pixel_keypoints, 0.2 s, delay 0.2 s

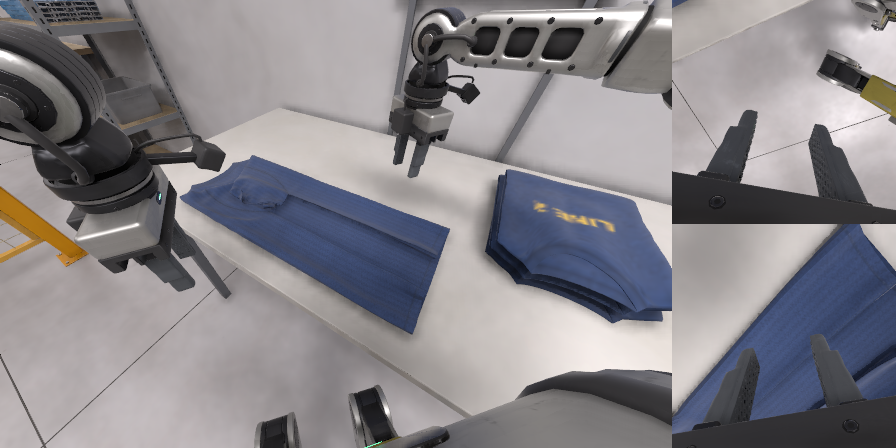R 148 -125 474, 0 70 72, 39 66 -64, 44. L -204 54 299, 0 70 71, 39 66 -64, 44. Base. Head -14 46. Camera 404, 0 -70 -72

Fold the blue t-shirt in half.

R584319500560400500578422500 L286453497347590498349533499 B500500394 E500499
